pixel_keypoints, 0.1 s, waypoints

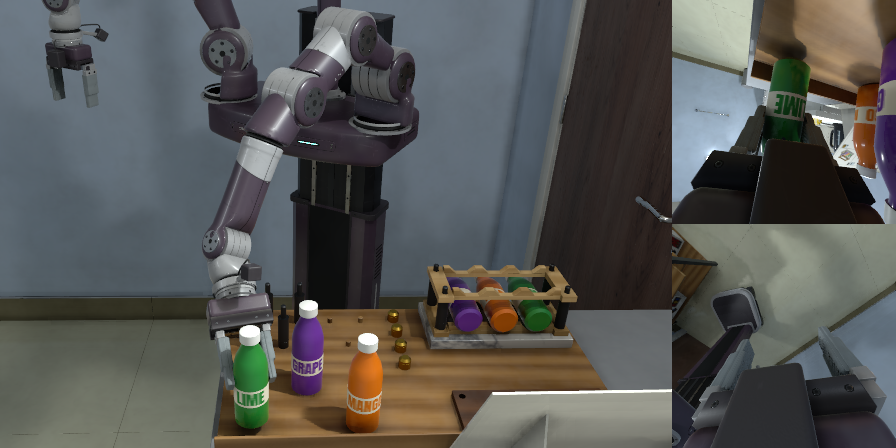R -602 -292 1521, -3 89 44, -89 -23 40, 94. L -128 228 986, 23 87 -44, 95 -10 30, 51. Base. Camera 752, 4 -90 -44

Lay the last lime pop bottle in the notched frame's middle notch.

R234232501260316501224305500 L400610497434713495394724498 B500500499
